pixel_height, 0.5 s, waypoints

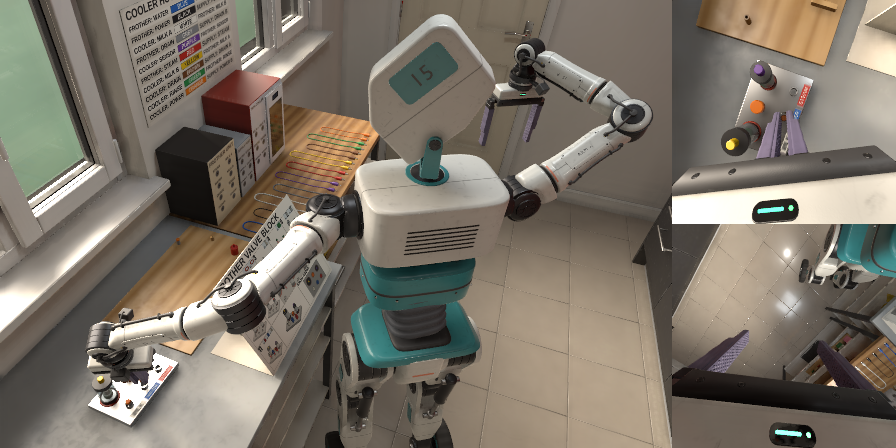R 518 739 1268, 0 100 0, -98 0 -19, 128. L -452 1092 678, -2 96 28, 100 -1 10, 11. Base. Camera 1156, 2 65 76, 100 -3 0

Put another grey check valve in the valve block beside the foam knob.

R504138418 L140377061500500500489 B500500500
